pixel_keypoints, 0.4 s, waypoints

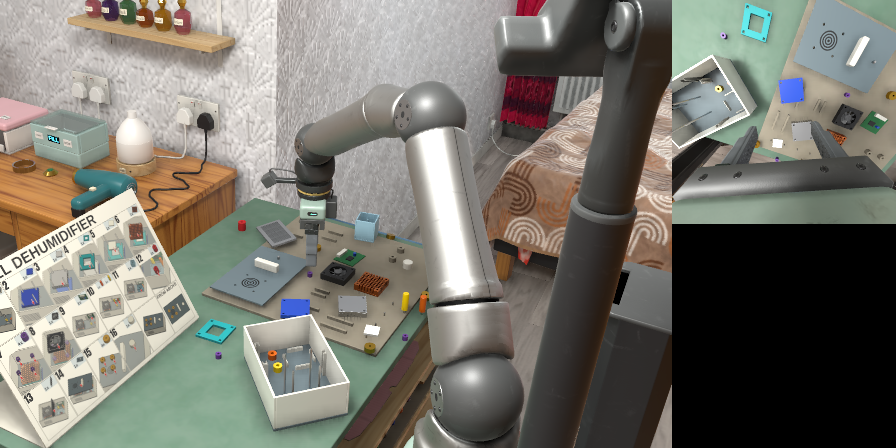R -47 49 1468, -4 88 47, 1 -47 88, 76. Base. Camera 921, 5 -88 -47

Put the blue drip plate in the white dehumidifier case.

R463463514461562515462525514
